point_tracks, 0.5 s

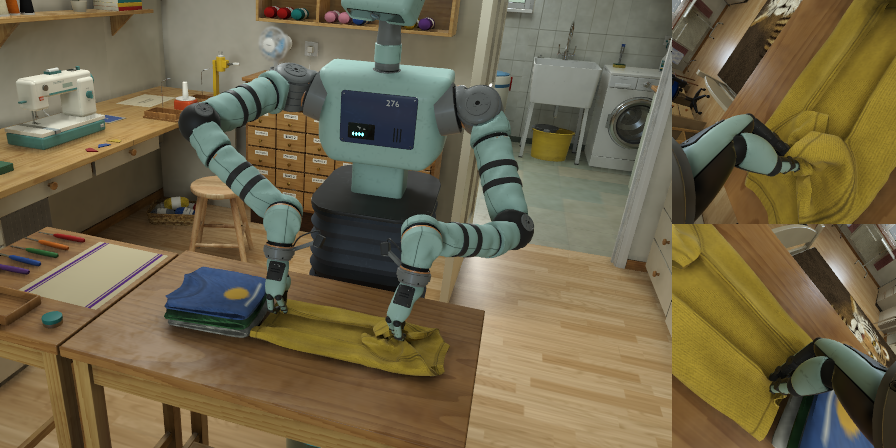R -116 180 1237, 5 74 67, -29 66 -70, 0, tips 12 34 106, 20 42 105, 3 42 106. L 126 217 1149, 10 74 66, 43 -63 64, 0, tips 12 -31 106, 16 -44 106, 3 -41 106. Base. Camera 689, 5 -92 -40
0: (274.4, 268.5, 1.156)
1: (282.7, 303.0, 1.244)
2: (279.4, 310.0, 1.230)
3: (0.012, 0.034, 0.106)
4: (0.020, 0.042, 0.105)
5: (0.003, 0.042, 0.106)
10: (396.3, 291.4, 1.070)
11: (399.7, 327.4, 1.155)
12: (396.0, 334.9, 1.143)
13: (0.012, -0.031, 0.106)
14: (0.016, -0.044, 0.106)
15: (0.003, -0.041, 0.106)
base: (0.000, 0.000, 0.000)

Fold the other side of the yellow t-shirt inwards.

0: (273.7, 269.3, 1.155)
1: (282.2, 303.8, 1.243)
2: (278.9, 310.8, 1.229)
3: (0.014, 0.050, 0.100)
4: (0.017, 0.031, 0.101)
5: (0.003, 0.036, 0.103)
10: (396.1, 293.1, 1.067)
11: (399.7, 329.1, 1.153)
12: (396.0, 336.6, 1.140)
13: (0.015, -0.050, 0.099)
14: (0.016, -0.032, 0.101)
15: (0.003, -0.036, 0.103)
